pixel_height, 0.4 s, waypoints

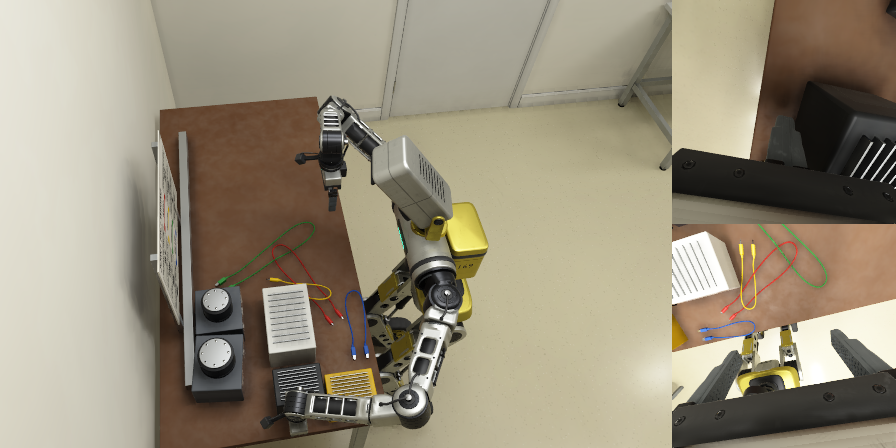R 40 1325 1074, 0 100 0, -16 0 99, 110. L -37 1659 512, -3 99 13, -17 -13 98, 0. Base. Camera 1704, 4 81 58, 100 -5 0

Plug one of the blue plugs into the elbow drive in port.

R328190378 L310415042500500500500
